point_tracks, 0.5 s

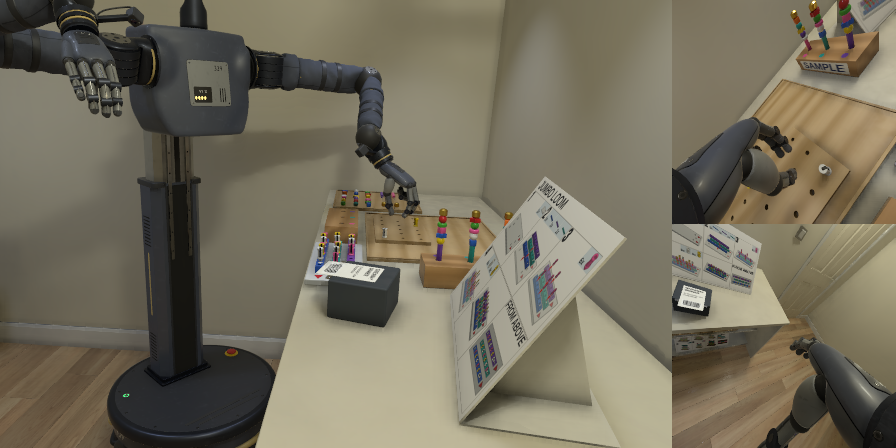R -397 -190 862, -4 96 26, 59 23 -78, 96, tips 15 -30 113, 21 123 113, 4 124 114, -13 124 110, -29 118 91. L 173 -34 1397, -4 97 26, -92 -14 38, 23, tips 15 -28 124, 24 -66 125, 7 -66 125, -10 -40 66, -22 -39 60. Base. Camera 410, 4 -96 -26
0: (96.3, 37.2, 0.831)
1: (94.5, 109.7, 0.907)
2: (110.1, 114.1, 0.817)
3: (0.015, -0.030, 0.113)
4: (0.021, 0.123, 0.113)
5: (0.004, 0.124, 0.114)
6: (-0.013, 0.124, 0.110)
7: (-0.029, 0.118, 0.091)
10: (400.7, 167.6, 1.366)
11: (390.1, 209.8, 1.405)
12: (405.2, 211.8, 1.389)
13: (0.015, -0.028, 0.124)
14: (0.024, -0.066, 0.125)
15: (0.007, -0.066, 0.125)
16: (-0.010, -0.040, 0.066)
17: (-0.022, -0.039, 0.060)
base: (0.000, 0.000, 0.000)

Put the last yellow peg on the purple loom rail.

0: (96.0, 37.3, 0.830)
1: (94.2, 109.9, 0.906)
2: (109.7, 114.2, 0.816)
3: (0.015, -0.030, 0.112)
5: (0.004, 0.123, 0.114)
6: (-0.013, 0.124, 0.111)
7: (-0.029, 0.120, 0.090)
10: (418.2, 164.1, 1.458)
11: (408.0, 203.5, 1.500)
12: (421.7, 205.8, 1.477)
13: (0.015, -0.027, 0.124)
16: (-0.010, -0.040, 0.065)
17: (-0.021, -0.039, 0.060)
